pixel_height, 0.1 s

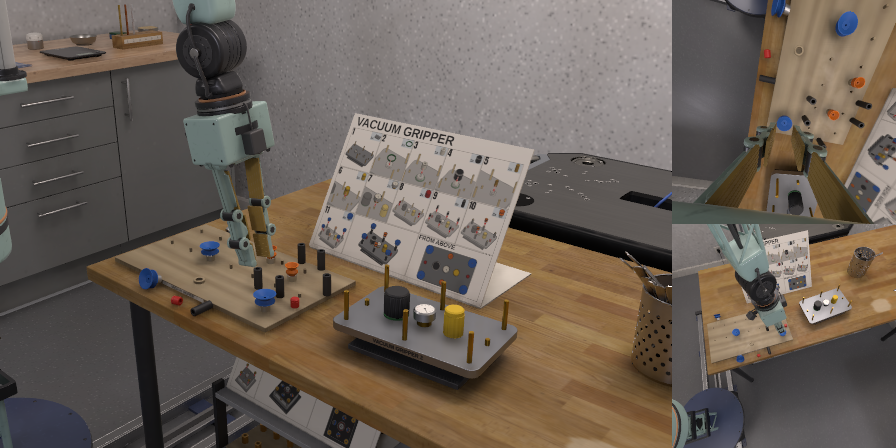R -139 520 1188, 16 99 -5, 59 -5 80, 32. Base. Camera 650, 0 37 93, 100 0 0

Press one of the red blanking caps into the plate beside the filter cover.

R249248127499501500500 B500500500
